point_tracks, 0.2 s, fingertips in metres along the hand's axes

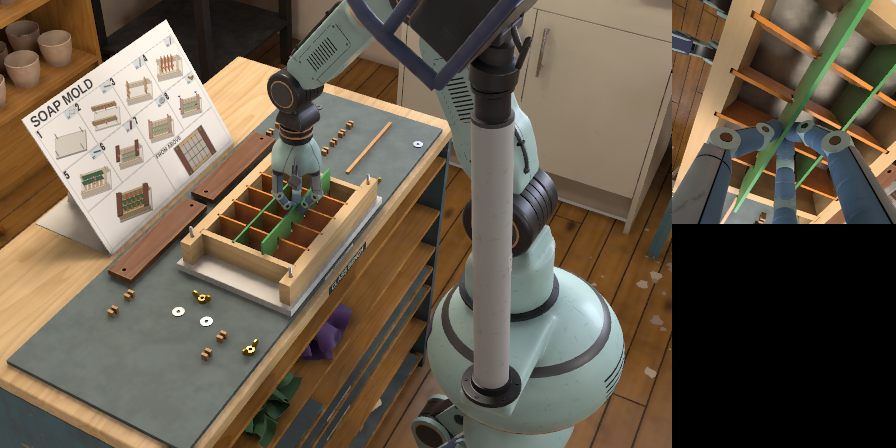R -73 -36 1654, -2 79 62, -86 -32 39, 0, tips 0 -9 146, 5 4 145, -5 5 144. Base. Camera 1168, 1 -75 -66
0: (295.4, 149.9, 1.581)
1: (300.5, 205.3, 1.651)
2: (291.5, 202.0, 1.658)
3 thumb: (0.000, -0.009, 0.146)
4 index: (0.005, 0.004, 0.145)
5 middle: (-0.005, 0.005, 0.144)
base: (0.000, 0.000, 0.000)

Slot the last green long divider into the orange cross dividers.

0: (295.7, 157.4, 1.592)
1: (306.5, 214.3, 1.657)
2: (286.1, 206.7, 1.674)
3 thumb: (0.000, 0.014, 0.130)
4 index: (-0.022, -0.013, 0.121)
5 middle: (0.020, -0.012, 0.122)
